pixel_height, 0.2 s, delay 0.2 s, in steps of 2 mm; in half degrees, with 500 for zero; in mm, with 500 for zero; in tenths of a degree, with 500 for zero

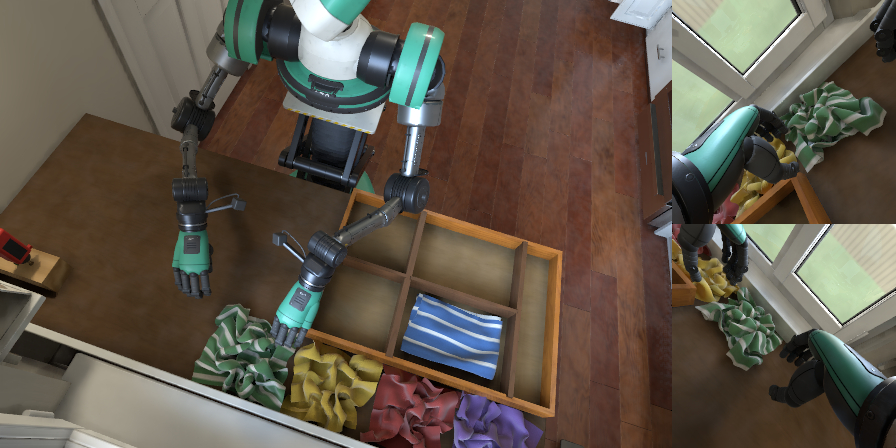R -236 922 335, 1 98 -20, 5 -20 -98, 47, tips 15 16 124, 21 78 125, 4 78 125, -12 78 122, -28 81 110. L -42 924 237, -7 99 -12, 49 14 86, 49, tips 15 -15 125, 21 -79 126, 4 -79 125, -12 -79 122, -27 -81 109. Base. Camera 1764, 6 88 47, 100 -7 0

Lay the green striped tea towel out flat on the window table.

R213286414506493501487t500506500i500495500m500494501r500491500l501491500 L287326413504499497480t501483498i500509499m500505499r500503500l500503500 B500500500
